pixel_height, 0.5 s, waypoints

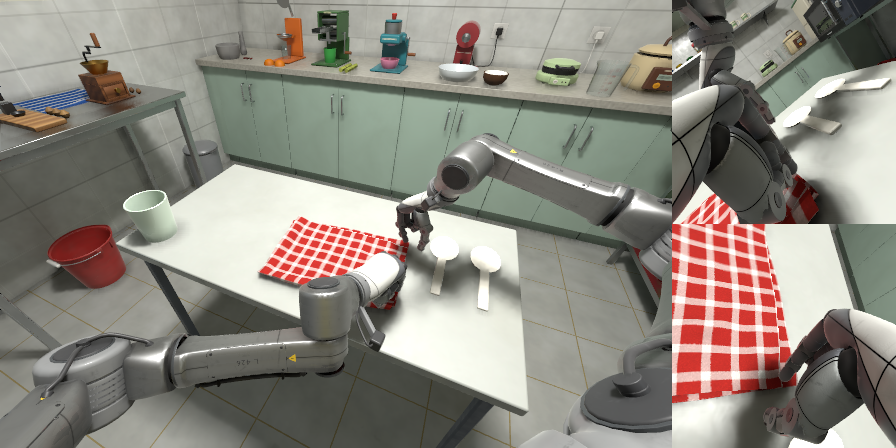R 187 477 516, 12 98 -18, -53 21 82, 18, tips 15 27 134, 16 76 135, 7 47 80, -11 43 71. L 130 502 396, 35 86 36, -60 50 -63, 0, tips 23 -48 87, 19 -52 134, 7 -47 80, -10 -43 71. Head -21 39. Camera 533, 0 63 77, 100 0 0

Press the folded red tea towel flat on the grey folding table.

R411244043500500500500t500500500i501500500m500500500r500500499 L396287026499499501500t500500500i500500500m500500501r500500500
